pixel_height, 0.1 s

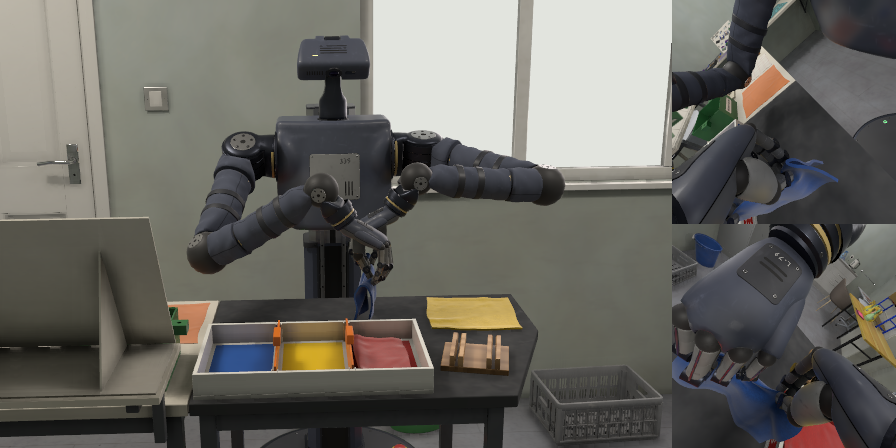R 70 535 1641, 0 100 0, 100 0 0, 0, tips 15 46 121, 18 59 126, 3 56 124, -13 51 122, -28 53 110. L 70 535 1752, -1 100 0, 100 1 1, 0, tips 14 -43 122, 21 -58 126, 4 -58 126, -12 -52 122, -28 -53 109. Base. Camera 661, 0 25 97, 100 1 0

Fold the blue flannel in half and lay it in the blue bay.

R370274132500500500500t504524487i502479492m501492496r500501500l500500500 L367259131500500500499t505473486i499520491m501511495r500500500l500500500 B500500500
